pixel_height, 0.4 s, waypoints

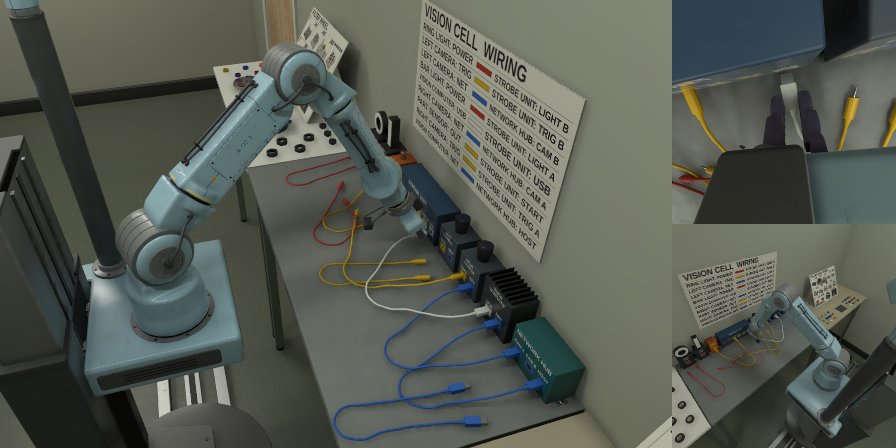R 186 819 1057, 49 86 14, 29 0 -96, 15. Base. Camera 863, -1 61 80, 100 1 0

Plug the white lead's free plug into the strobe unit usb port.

R417227044501500501485
